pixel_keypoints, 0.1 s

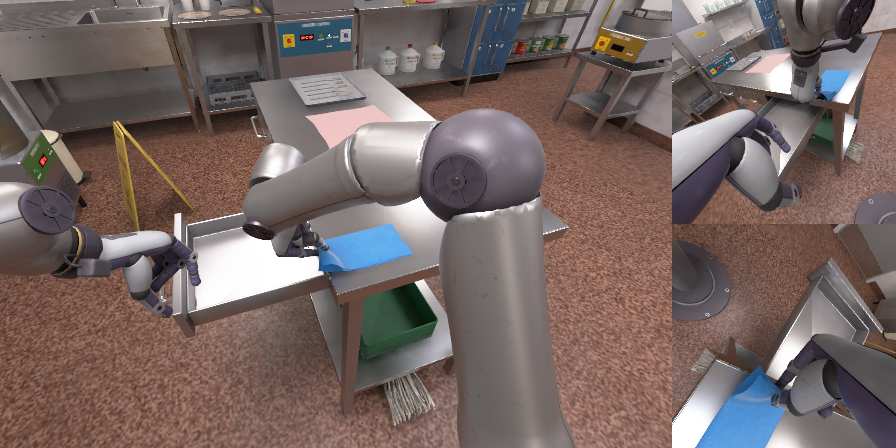R -38 54 694, 60 27 75, -76 47 45, 0, tips 17 40 138, 23 54 138, 5 36 94, -11 28 74. L -254 111 525, 21 79 58, -26 61 -74, 24, tips 16 -20 137, 25 -83 138, 6 -36 98, -11 -31 88. Camera 1449, 0 -73 -69

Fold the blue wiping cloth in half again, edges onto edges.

R449497477489523487481529485t501521493i498482492m500498496r500500497 L301515500335615504350588497t500500500i500500500m500500500r500500500
